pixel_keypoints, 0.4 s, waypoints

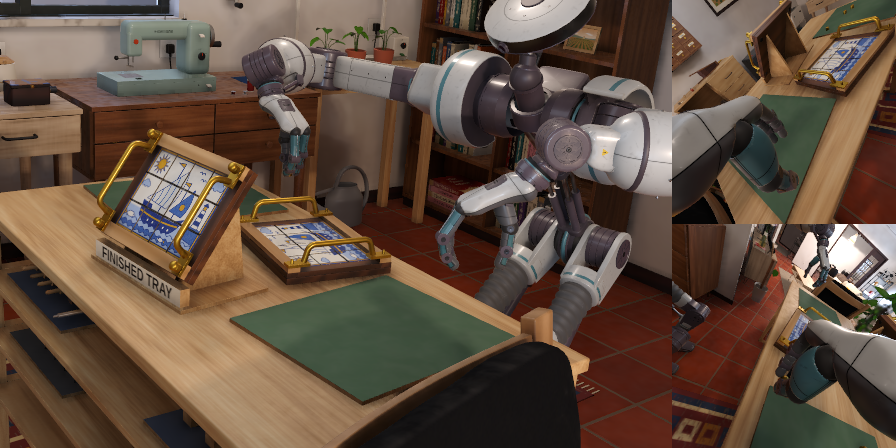R -106 -134 2178, -6 95 30, 52 29 -80, 6, tips 22 40 154, 30 66 155, 5 67 154. L 250 60 1648, -8 94 32, 100 6 6, 66, tips 21 -15 153, 30 -101 155, 5 -101 154. Base. Camera 693, 8 -94 -32

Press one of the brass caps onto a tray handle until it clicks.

R489357456483433455489436458t501514496i499493497m501494497 L647453500662551500615546500t500500500i500500500m500501500 B500500500
